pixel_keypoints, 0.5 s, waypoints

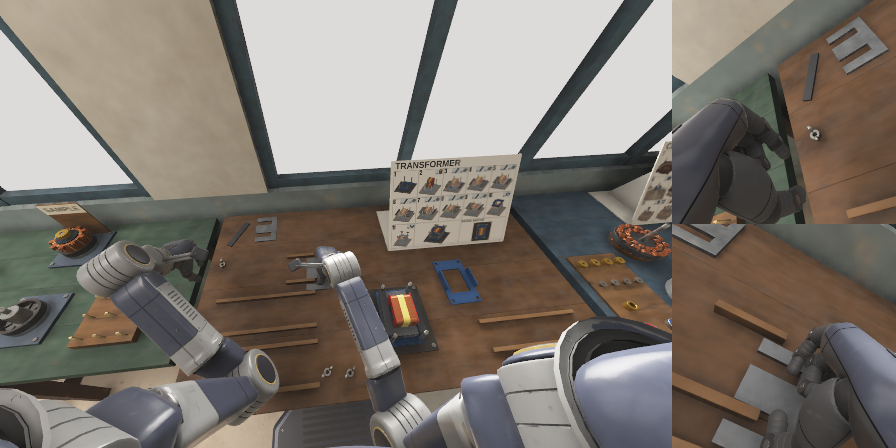R -55 151 716, -22 66 72, -7 -75 66, 22, tips 16 21 106, 17 73 108, 6 43 74, -10 40 66, -21 39 60. L -361 120 586, 0 66 76, 26 73 -63, 17, tips 15 -24 124, 15 -69 125, 7 -43 74, -10 -40 66, -21 -39 59. Base. Camera 1455, 0 -65 -76

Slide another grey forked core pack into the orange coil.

R489541519482583512482562520t500500500i500500500m500500500r500500500l501500499 L338526500361574504363560496t500500500i500500500m500500500r500499499l500500500 B500500500
